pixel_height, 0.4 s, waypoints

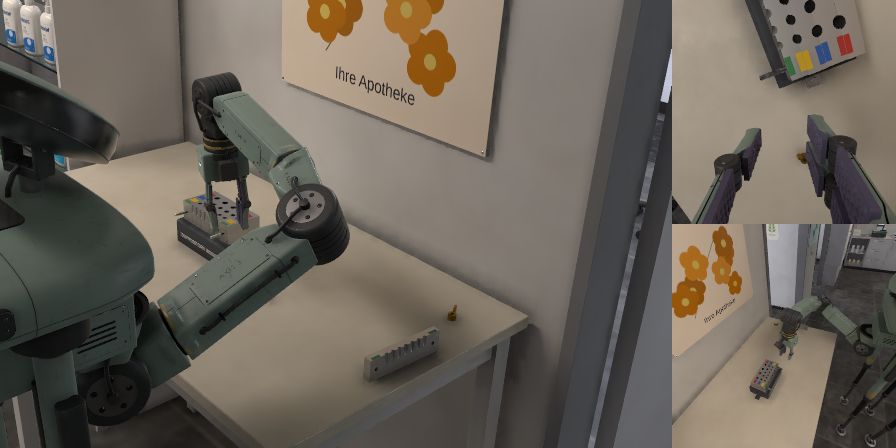R -177 704 1452, 5 100 5, 93 -7 35, 41. Base. Camera 837, 2 44 90, 100 -4 0

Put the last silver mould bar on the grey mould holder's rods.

R287249116499550504500 B500500500
